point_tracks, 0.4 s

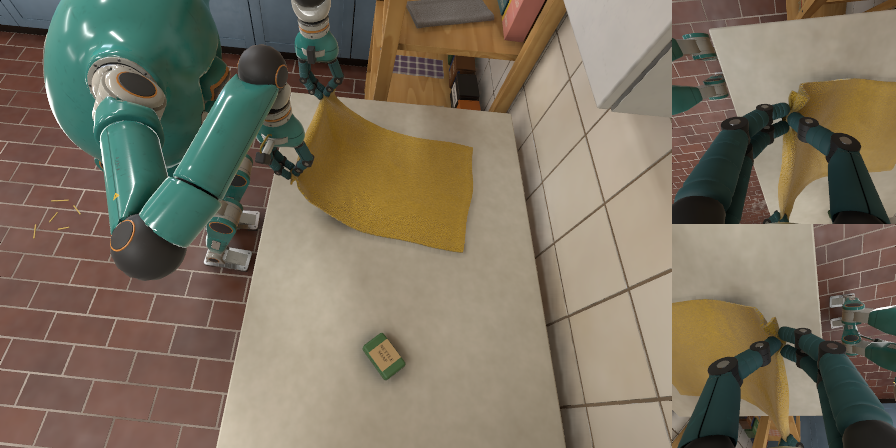R -92 -110 767, 7 50 87, -96 -19 18, 0, tips 0 -12 145, 12 2 146, -12 3 146. L -34 -309 876, 6 49 87, 97 19 -17, 0, tips 0 12 145, 12 -2 146, -12 -1 146. Camera 1598, 4 -47 -88
0: (277.3, 125.4, 0.663)
1: (293.9, 169.0, 0.765)
2: (284.5, 167.4, 0.769)
3: (0.000, -0.012, 0.145)
4: (0.012, 0.002, 0.146)
5: (-0.012, 0.003, 0.146)
10: (315.0, 41.6, 0.772)
11: (324.6, 89.5, 0.875)
12: (316.3, 88.3, 0.878)
13: (0.000, 0.012, 0.145)
14: (0.012, -0.002, 0.146)
15: (-0.012, -0.001, 0.146)

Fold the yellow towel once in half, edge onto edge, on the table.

0: (253.4, 86.7, 0.598)
1: (276.4, 140.3, 0.699)
2: (266.3, 138.9, 0.703)
3: (0.000, 0.009, 0.135)
4: (0.012, -0.013, 0.138)
5: (-0.012, -0.012, 0.138)
10: (298.9, 2.1, 0.709)
11: (313.1, 58.7, 0.810)
12: (304.1, 57.9, 0.814)
13: (0.000, -0.008, 0.135)
14: (0.012, 0.012, 0.139)
15: (-0.012, 0.014, 0.138)
